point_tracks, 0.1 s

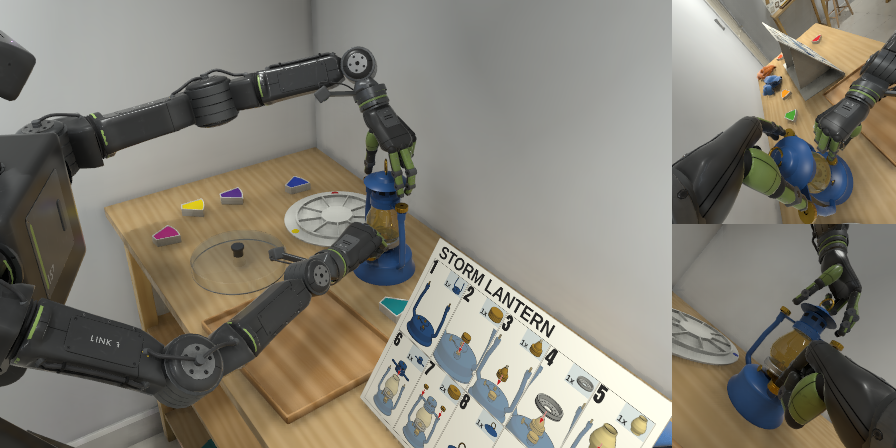R 68 56 1428, 44 31 85, 42 -90 11, 0, tips 21 44 81, 17 49 125, 6 44 74, -10 40 66, -22 38 60. L 97 -88 1388, 2 85 53, -59 -42 69, 94, tips 15 8 124, 24 -101 126, 6 -102 126, -10 -41 63, -21 -39 57. Base. Camera 870, -2 -85 -53
0: (343.2, 233.6, 1.327)
1: (366.7, 255.7, 1.427)
2: (370.9, 246.7, 1.429)
3: (0.021, 0.044, 0.081)
4: (0.017, 0.049, 0.125)
5: (0.006, 0.044, 0.074)
6: (-0.010, 0.040, 0.066)
7: (-0.022, 0.038, 0.060)
10: (386.1, 120.8, 1.324)
11: (366.7, 166.9, 1.427)
12: (404.0, 189.1, 1.348)
13: (0.015, 0.008, 0.124)
14: (0.024, -0.101, 0.126)
15: (0.006, -0.102, 0.126)
16: (-0.010, -0.041, 0.063)
17: (-0.021, -0.039, 0.057)
base: (0.000, 0.000, 0.000)

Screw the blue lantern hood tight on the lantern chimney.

0: (344.5, 240.5, 1.335)
1: (367.6, 263.6, 1.434)
2: (371.9, 254.7, 1.436)
4: (0.020, 0.034, 0.118)
6: (-0.010, 0.040, 0.067)
7: (-0.022, 0.039, 0.060)
10: (385.8, 120.7, 1.325)
11: (362.4, 169.1, 1.421)
12: (408.4, 186.8, 1.355)
13: (0.015, 0.008, 0.125)
16: (-0.010, -0.041, 0.064)
17: (-0.021, -0.040, 0.058)
